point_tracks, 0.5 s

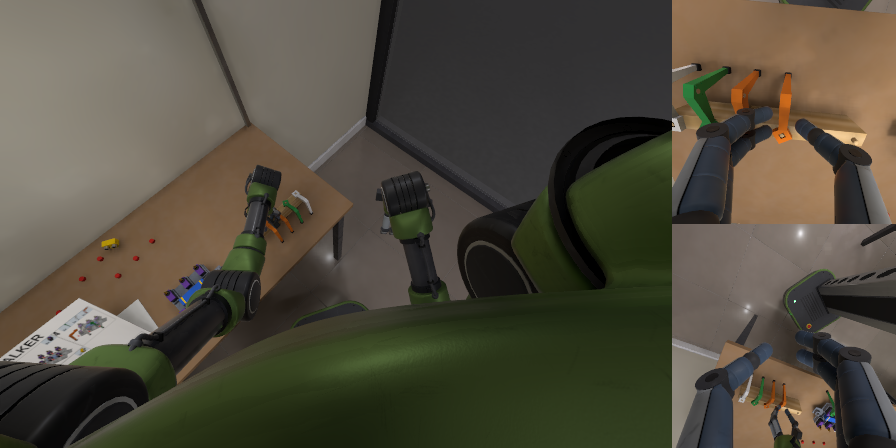R 144 -7 746, 2 49 87, -15 86 -49, 25, tips 0 -22 146, 12 21 147, -12 21 147. L -241 2 968, 3 35 94, -67 70 -24, 24, tips 0 21 146, 12 -21 147, -12 -20 147. Base. Camera 1006, 0 -38 -93
0: (394.9, 194.8, 0.641)
1: (387.8, 213.4, 0.756)
2: (387.0, 227.4, 0.735)
3: (0.000, -0.022, 0.146)
4: (0.012, 0.021, 0.147)
5: (-0.012, 0.021, 0.147)
10: (257.5, 210.5, 0.855)
11: (263.0, 228.0, 0.962)
12: (272.1, 219.2, 0.973)
13: (0.000, 0.021, 0.146)
14: (0.012, -0.021, 0.147)
15: (-0.012, -0.020, 0.147)
base: (0.000, 0.000, 0.000)

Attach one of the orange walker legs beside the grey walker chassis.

0: (394.9, 194.9, 0.641)
1: (387.8, 213.4, 0.756)
2: (387.0, 227.5, 0.734)
3: (0.000, -0.022, 0.145)
4: (0.012, 0.020, 0.147)
10: (259.2, 213.6, 0.876)
11: (265.2, 229.7, 0.985)
12: (272.9, 222.2, 0.993)
13: (0.000, 0.016, 0.146)
14: (0.012, -0.016, 0.147)
15: (-0.012, -0.016, 0.147)
